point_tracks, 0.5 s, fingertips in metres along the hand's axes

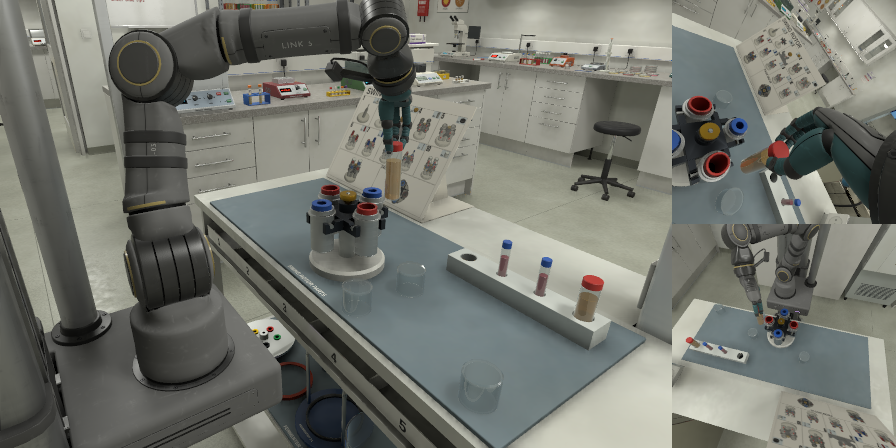R 97 -134 775, 0 91 42, 44 -37 82, 21, tips 13 22 104, 17 56 105, 3 56 105. Base. Camera 462, 1 -91 -42
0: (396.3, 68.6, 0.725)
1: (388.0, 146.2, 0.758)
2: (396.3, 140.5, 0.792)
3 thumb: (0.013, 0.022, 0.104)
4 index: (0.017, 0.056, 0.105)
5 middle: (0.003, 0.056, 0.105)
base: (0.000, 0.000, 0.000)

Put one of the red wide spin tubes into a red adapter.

0: (369.4, 71.4, 0.725)
1: (363.8, 147.8, 0.764)
2: (369.7, 144.2, 0.785)
3 thumb: (0.014, 0.035, 0.101)
4 index: (0.017, 0.048, 0.103)
5 middle: (0.003, 0.052, 0.103)
